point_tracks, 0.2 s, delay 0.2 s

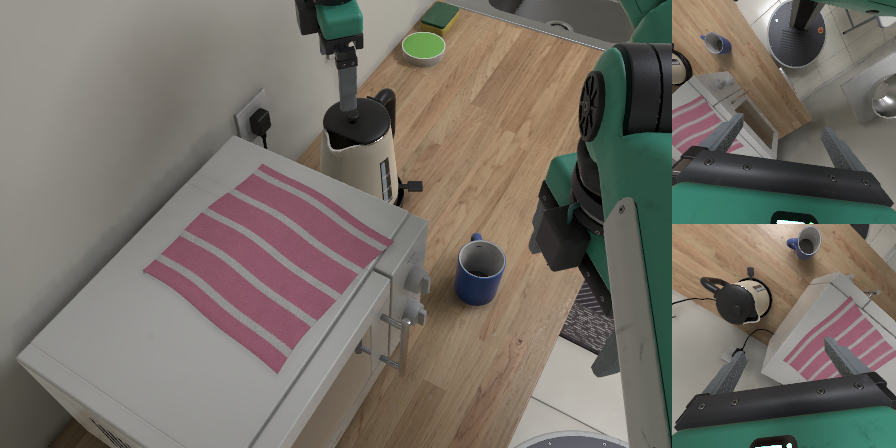R 2 -203 860, 5 61 79, 23 77 -60, 110. L 196 61 530, 5 61 79, 23 77 -60, 110. Camera 1000, -5 -61 -79
0: (331.7, -9.1, 0.765)
1: (325.6, 42.1, 0.899)
2: (348.0, 102.7, 0.821)
10: (616.5, 205.1, 0.435)
11: (611.3, 367.5, 0.491)
12: (539.8, 235.3, 0.569)

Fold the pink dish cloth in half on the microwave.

0: (325.7, -5.9, 0.767)
1: (323.8, 48.1, 0.896)
2: (339.1, 101.4, 0.828)
10: (600.0, 196.6, 0.448)
11: (585.6, 345.9, 0.510)
12: (533.2, 234.8, 0.577)
